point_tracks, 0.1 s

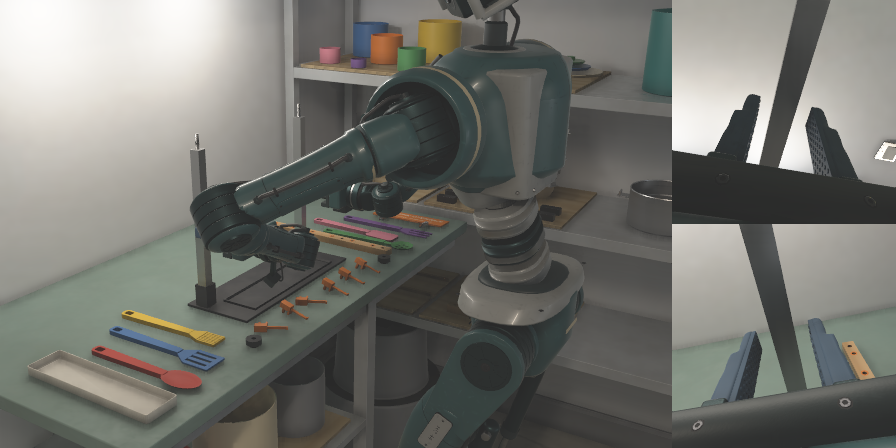R -65 -89 1810, -85 -18 50, 53 -30 79, 42. L -243 10 1532, -86 -19 48, -51 29 -81, 42. Base. Camera 694, 0 -94 -33
0: (351.4, 192.3, 1.750)
1: (298.5, 187.3, 1.786)
2: (313.8, 180.3, 1.835)
10: (259.7, 240.1, 1.475)
11: (198.8, 232.7, 1.507)
12: (219.2, 223.3, 1.557)
base: (0.000, 0.000, 0.000)

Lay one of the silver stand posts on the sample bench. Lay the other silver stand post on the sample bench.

0: (344.9, 190.8, 1.759)
1: (292.4, 185.9, 1.794)
2: (307.8, 179.1, 1.844)
10: (252.6, 238.5, 1.482)
11: (192.1, 231.2, 1.514)
12: (212.6, 221.9, 1.564)
